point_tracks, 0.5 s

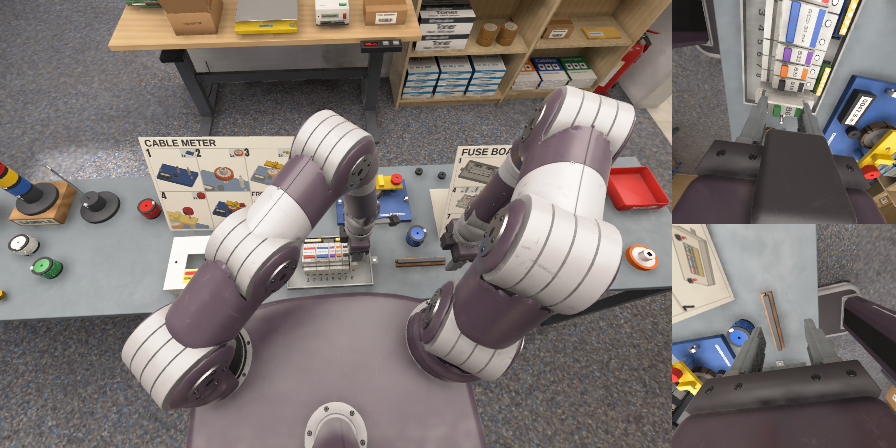R 297 83 821, 0 46 89, 5 89 -46, 55. L 55 69 867, 0 46 89, -4 -89 46, 44. Base. Camera 902, 0 -46 -89
0: (465.0, 235.1, 0.715)
1: (445.2, 241.5, 0.838)
2: (451.3, 268.2, 0.804)
10: (357.7, 228.7, 0.760)
11: (354.1, 237.4, 0.881)
12: (355.8, 258.9, 0.852)
base: (0.000, 0.000, 0.000)

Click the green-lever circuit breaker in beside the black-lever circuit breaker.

0: (464.9, 235.1, 0.715)
1: (445.2, 241.5, 0.838)
2: (451.3, 268.3, 0.804)
10: (355.9, 229.5, 0.765)
11: (352.7, 239.6, 0.884)
12: (354.1, 257.6, 0.859)
